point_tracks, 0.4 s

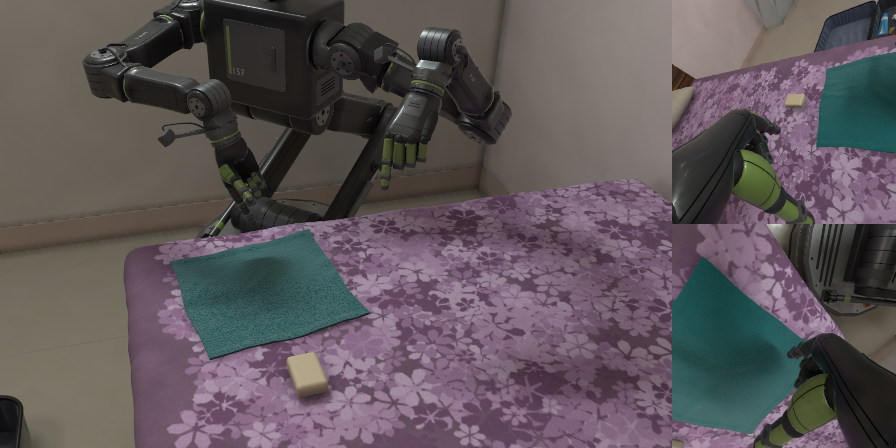R -164 -27 1414, 47 83 -29, -6 35 93, 72, tips 15 -12 123, 15 106 124, 6 43 74, -10 40 66, -21 39 60. L 113 -96 1297, -1 84 54, 49 -47 74, 72, tips 15 12 123, 15 -106 124, 6 -44 74, -10 -40 66, -21 -39 60. Camera 861, 1 -84 -54
0: (223.0, 158.9, 1.448)
1: (248.5, 200.1, 1.371)
2: (251.0, 217.7, 1.457)
3: (0.015, -0.012, 0.123)
4: (0.015, 0.106, 0.124)
5: (0.006, 0.043, 0.074)
6: (-0.010, 0.040, 0.066)
7: (-0.021, 0.039, 0.060)
10: (403.2, 106.1, 1.232)
11: (409.6, 158.6, 1.330)
12: (387.5, 180.0, 1.263)
13: (0.015, 0.012, 0.123)
14: (0.015, -0.106, 0.124)
15: (0.006, -0.044, 0.074)
16: (-0.010, -0.040, 0.066)
17: (-0.021, -0.039, 0.060)

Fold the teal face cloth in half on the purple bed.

0: (251.5, 158.4, 1.471)
1: (255.0, 212.2, 1.405)
2: (278.1, 216.3, 1.488)
4: (0.016, 0.106, 0.124)
10: (403.2, 105.8, 1.232)
11: (409.7, 158.4, 1.330)
12: (387.7, 179.7, 1.263)
14: (0.016, -0.106, 0.124)
17: (-0.020, -0.038, 0.060)
